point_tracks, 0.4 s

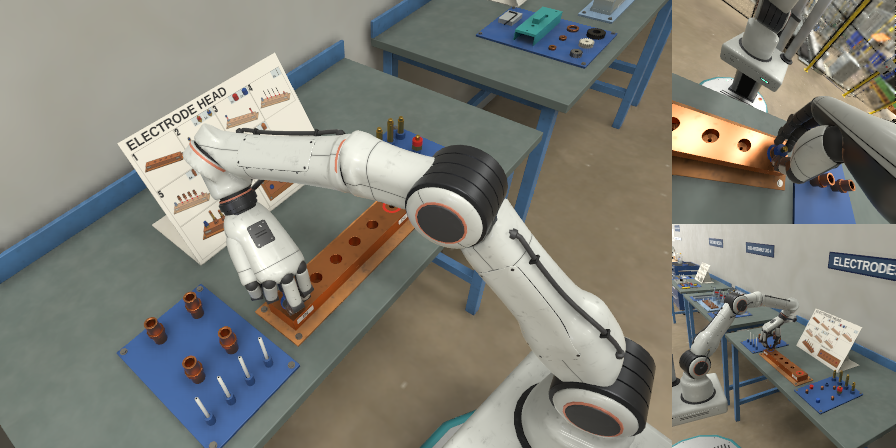R -89 127 933, 7 67 74, 55 59 -59, 16, tips 22 48 176, 34 86 178, 8 85 177, -14 61 79, -31 59 72. Base. Camera 826, -7 -68 -73
0: (278.0, 250.3, 0.844)
1: (282.8, 284.1, 0.944)
2: (292.5, 297.1, 0.922)
3: (0.022, 0.048, 0.176)
4: (0.034, 0.086, 0.178)
5: (0.008, 0.085, 0.177)
6: (-0.014, 0.061, 0.079)
7: (-0.031, 0.059, 0.072)
base: (0.000, 0.000, 0.000)

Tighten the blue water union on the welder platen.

0: (278.4, 250.5, 0.844)
1: (278.7, 286.4, 0.941)
2: (297.3, 295.6, 0.924)
3: (0.022, 0.044, 0.176)
4: (0.034, 0.090, 0.178)
5: (0.008, 0.089, 0.177)
7: (-0.030, 0.059, 0.073)
